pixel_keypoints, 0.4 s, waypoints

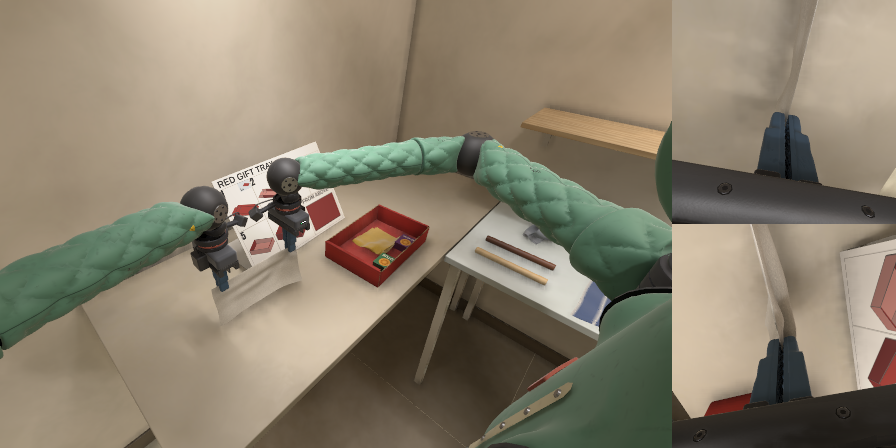R -124 59 881, -3 81 58, -73 -42 54, 2. L -264 140 758, -3 82 57, 72 42 -55, 2. Base. Camera 701, 3 -82 -58

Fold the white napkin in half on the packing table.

R469467531474525527467517531 L402516538412580532405572536 B500500500
